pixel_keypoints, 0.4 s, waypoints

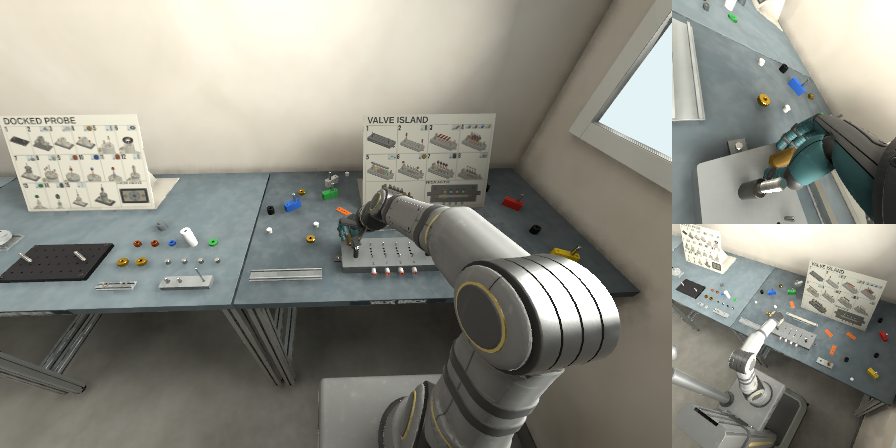R 37 48 686, 0 72 69, -58 -56 59, 29, tips 13 19 105, 18 60 106, 4 60 105. Base. Camera 551, 0 -72 -69

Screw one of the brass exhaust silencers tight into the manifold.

R514475498517530503508517495t500503500i500497500m500497500
